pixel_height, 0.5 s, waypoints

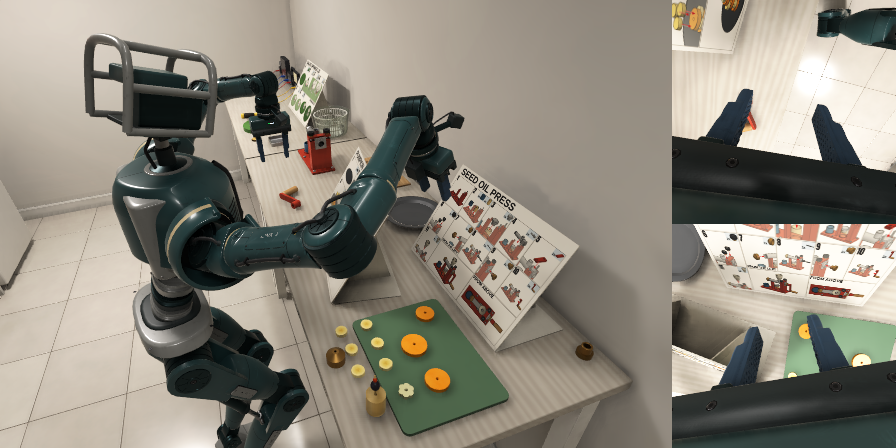R 192 437 774, 33 91 26, 62 0 -78, 47. L -210 495 1133, 0 100 0, -94 0 -34, 62. Base. Camera 785, -3 55 83, 100 5 0

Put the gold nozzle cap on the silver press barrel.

R434189348500500500500 L274154289 B490420514
